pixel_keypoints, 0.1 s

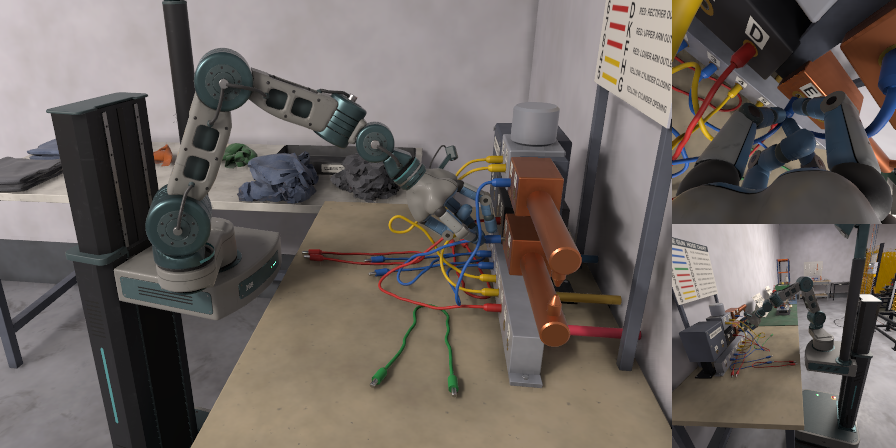R 264 22 1084, 74 66 13, -18 38 -91, 0, tips 0 -10 158, 28 0 157, 0 9 156, 23 0 98. Base. Camera 601, -2 -93 -38

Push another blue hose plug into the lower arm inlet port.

R598453498645514495645518500t500513493i500500500m500484490r500500501 B500500500
